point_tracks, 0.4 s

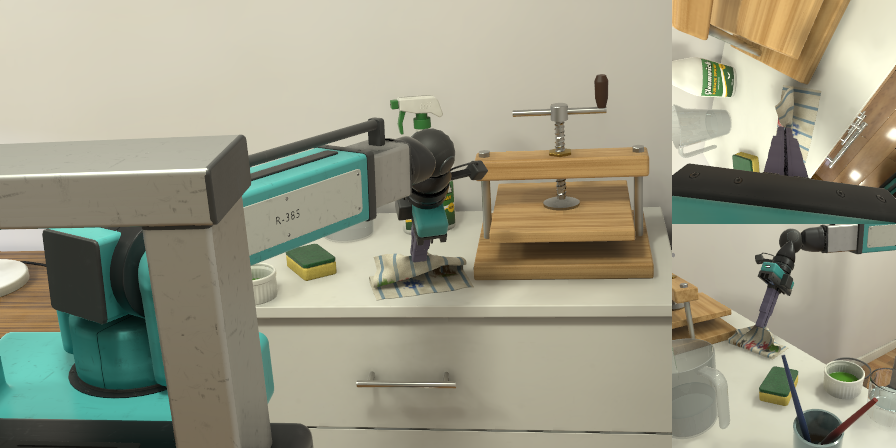R 140 48 1901, -1 58 82, 16 81 -57, 2. Camera 1565, -9 -94 -33
0: (422.7, 209.8, 1.803)
1: (416.5, 246.0, 1.907)
2: (419.1, 256.7, 1.895)

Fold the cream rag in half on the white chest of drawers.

0: (426.4, 238.2, 1.803)
1: (419.5, 270.8, 1.909)
2: (421.9, 281.1, 1.898)
